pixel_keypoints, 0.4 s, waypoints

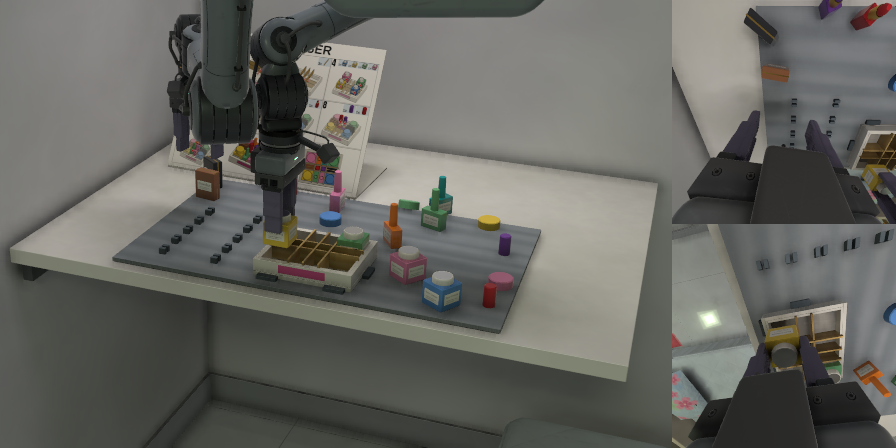R -91 -8 1673, -3 92 40, 33 -37 87, 43. L -249 -140 1884, -3 92 40, 87 22 -44, 66. Base. Camera 767, 3 -92 -40

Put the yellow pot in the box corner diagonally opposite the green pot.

R445393501438506504450489499 L362289500 B500500500
